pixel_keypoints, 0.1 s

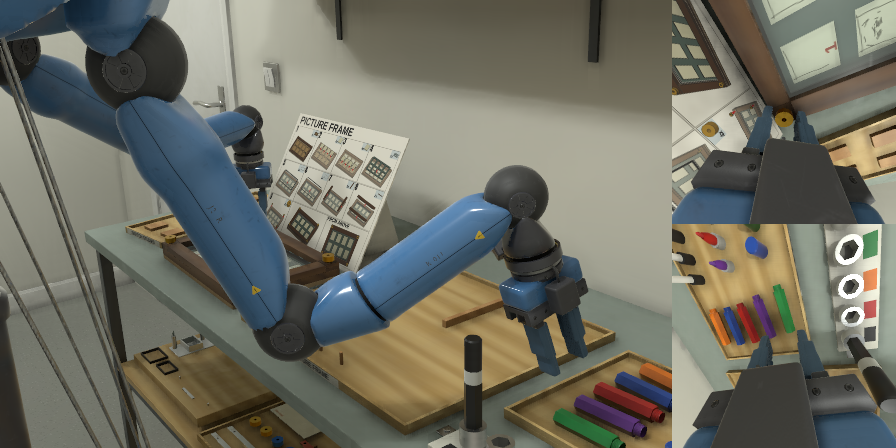R 289 167 1023, 33 90 29, -83 42 -35, 38. L -191 -20 1884, 6 95 32, -100 5 4, 33. Base. Camera 1470, -5 -95 -31

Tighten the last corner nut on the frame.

R700571500 L414413500407488498429485501 B500500500
